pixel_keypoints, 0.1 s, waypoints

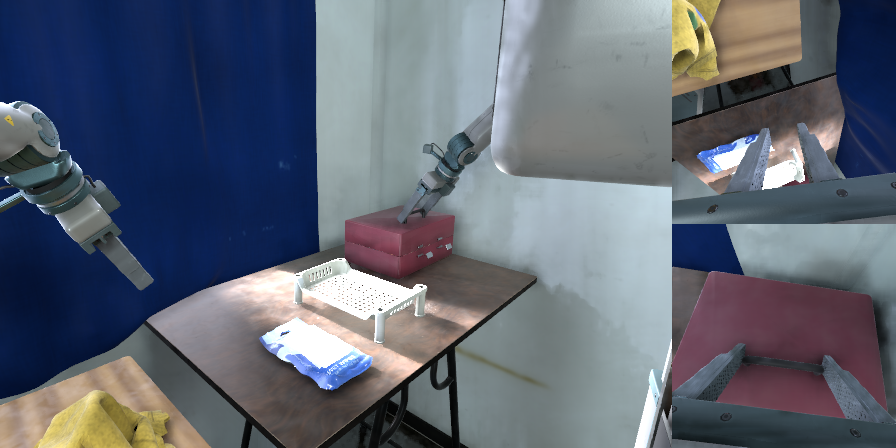R 239 -29 1251, -41 67 61, 70 -19 68, 109. L -319 77 645, 18 67 72, -68 -44 58, 39. Base. Camera 461, 1 -96 -27

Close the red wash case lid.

R597443499564490502586480496 L254495498294557498308584499 B500500500
